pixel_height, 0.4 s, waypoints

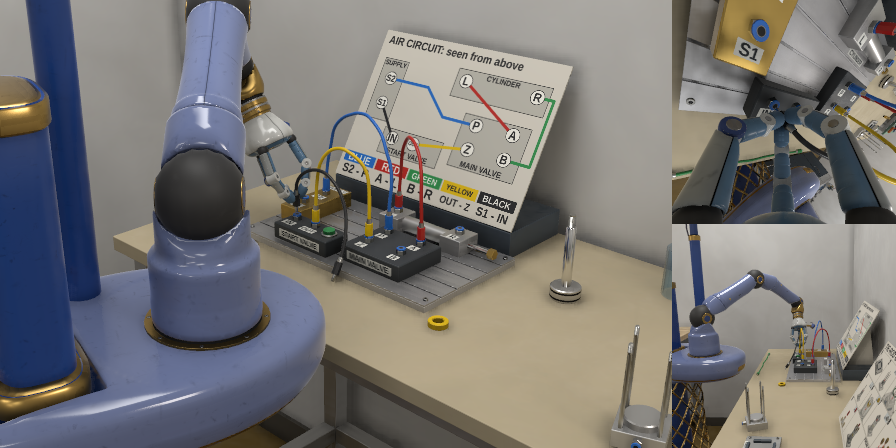R -76 640 1620, 43 85 -31, 57 -52 -64, 6, tips 0 -8 144, 11 3 145, -12 4 145. Base. Camera 731, 0 40 92, 100 0 0

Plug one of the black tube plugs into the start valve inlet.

R293197083500500500494t500502499i483497491m517497490 B500500500
